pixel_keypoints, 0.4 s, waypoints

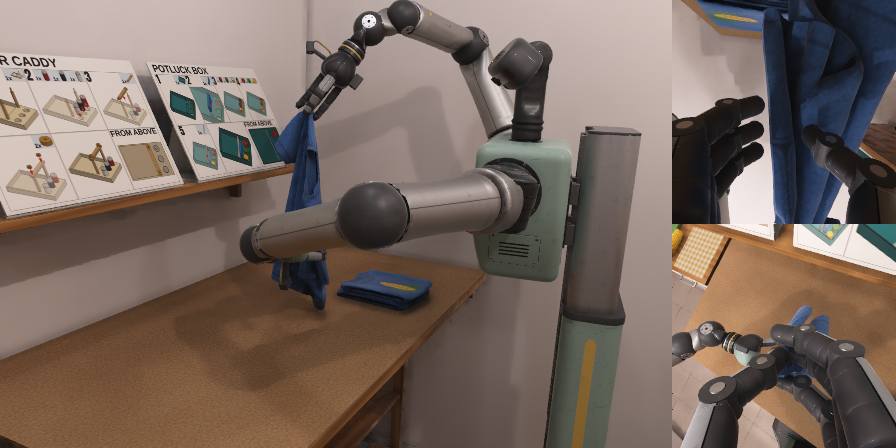R -62 -260 1391, -60 80 -5, -8 1 100, 0, tips 0 -4 144, 23 -1 144, 0 11 149, -23 -5 144. L -61 43 1381, 36 2 93, -93 -11 36, 31, tips 0 24 144, 23 -25 146, 0 -25 146, -23 -25 146. Base. Camera 1363, 4 -97 -22

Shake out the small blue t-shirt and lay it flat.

R503266500472326500472329500t500511494i500500500m500484494r500500499 L453527514464524514486529513t500502500i500500500m500500500r500500500
